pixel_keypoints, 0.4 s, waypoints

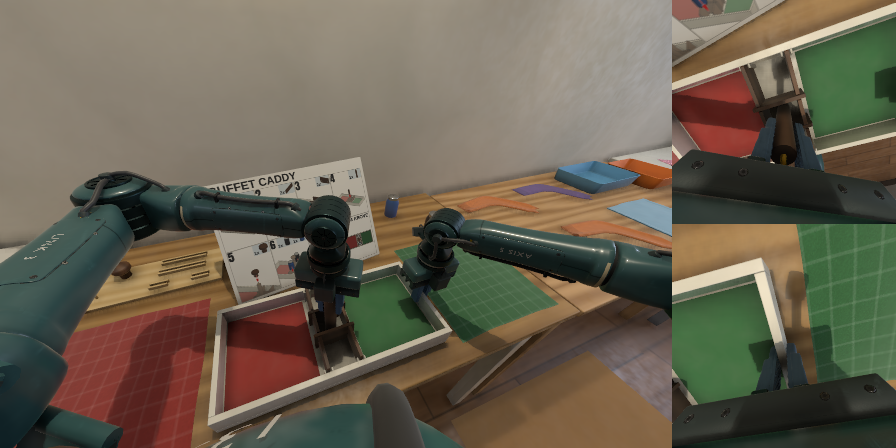R 203 173 547, 0 79 61, 95 -20 25, 10. L -11 162 448, 0 79 61, 98 12 -16, 24. Base. Camera 507, 0 -79 -61

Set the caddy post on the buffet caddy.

R594553500578605502585602498 L492560503496625499490615509 B500500500
